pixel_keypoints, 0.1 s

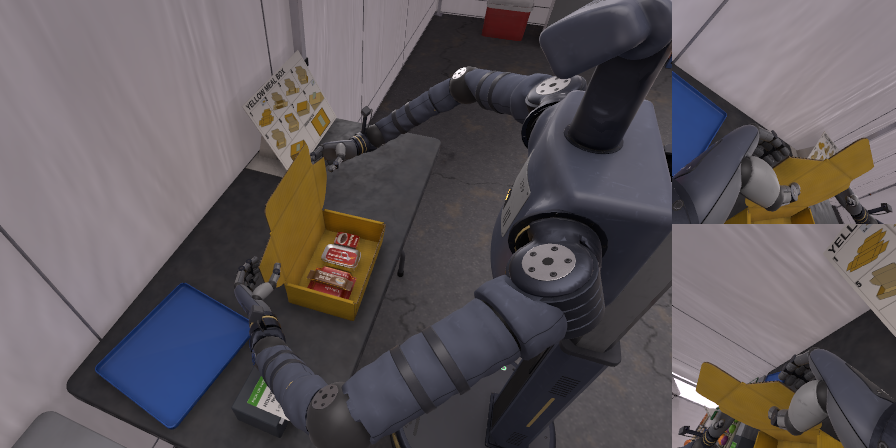R -39 -164 1225, -33 70 -63, -94 -16 31, 40, tips 15 19 124, 21 74 125, 4 74 125, -12 75 121, -28 77 109. L -164 96 993, 33 -70 64, 94 17 -31, 41, tips 15 -19 125, 21 -75 125, 4 -75 125, -12 -75 121, -27 -77 109. Base. Camera 1759, -3 -68 -73

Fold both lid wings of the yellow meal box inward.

R499377500494415501477411499t500505500i500495500m500495500r500496500l501495500 L404624500438564501419558499t500495500i500504500m500505500r500505500l500504500 B500500500
